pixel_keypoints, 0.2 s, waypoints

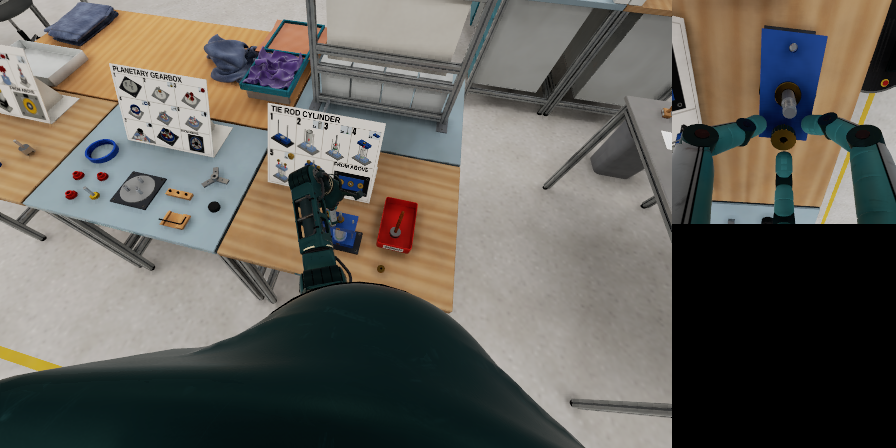R -27 -32 894, 0 50 87, -63 68 -39, 42, tips 0 -29 152, 25 15 152, -25 14 153. Base. Camera 1720, 0 -50 -87

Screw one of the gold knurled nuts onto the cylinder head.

R489449499494470505487497495t500501500i500500500m500500500 B500500500
